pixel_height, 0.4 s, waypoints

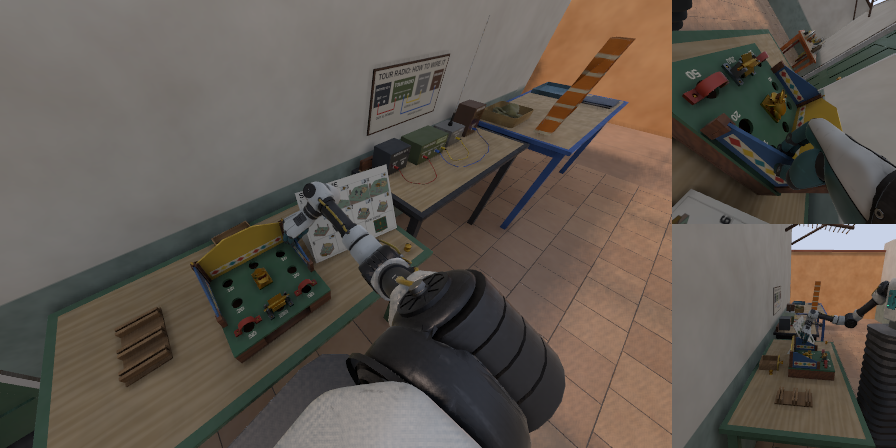R -154 639 527, -26 95 18, -78 -10 -62, 0, tips 15 39 124, 24 54 125, 8 54 126, -10 41 58, -20 38 54. Base. Head -46 46. Camera 784, 0 72 69, 100 0 0

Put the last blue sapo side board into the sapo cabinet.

R293241142500500499499t503525489i497488495m497488493r499500500l501500500
